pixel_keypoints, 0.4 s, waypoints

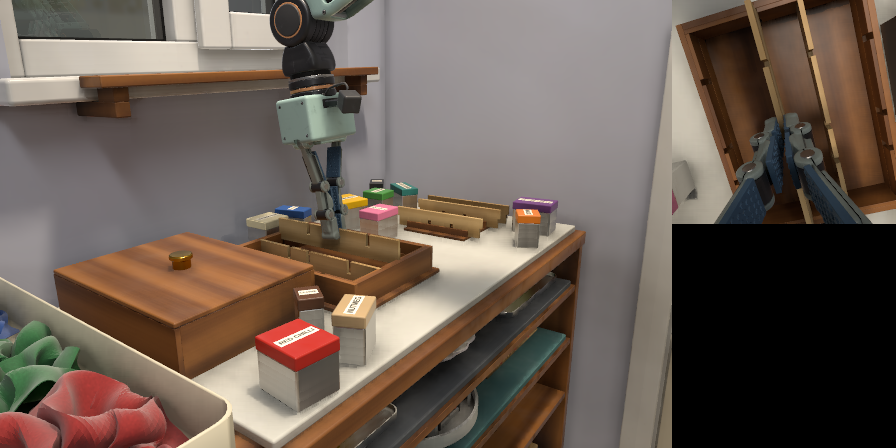R -4 1 793, 15 97 18, -64 23 -73, 4. Camera 1080, -3 -96 -27

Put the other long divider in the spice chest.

R485396507501517505493522509
